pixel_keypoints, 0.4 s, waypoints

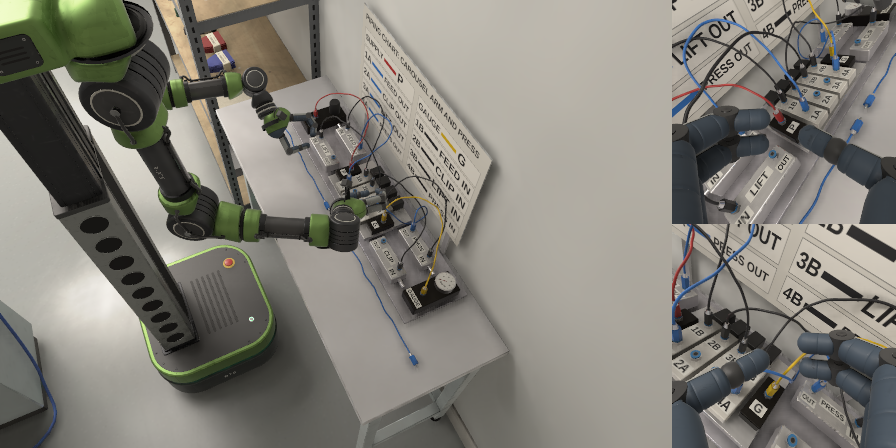R 104 -84 1387, 63 -41 66, 76 15 -63, 22, tips 0 -20 129, 12 19 131, -12 19 131. L -68 -243 1504, 88 44 18, -43 90 -9, 22, tips 0 20 130, 12 -19 131, -12 -19 131. Base. Camera 2105, 0 -54 -84

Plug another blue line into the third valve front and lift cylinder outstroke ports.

R486456536503454548517450548t500500500i500500500m500500500 L421299557449339582455327579t500500500i500500500m500500500 B500500500
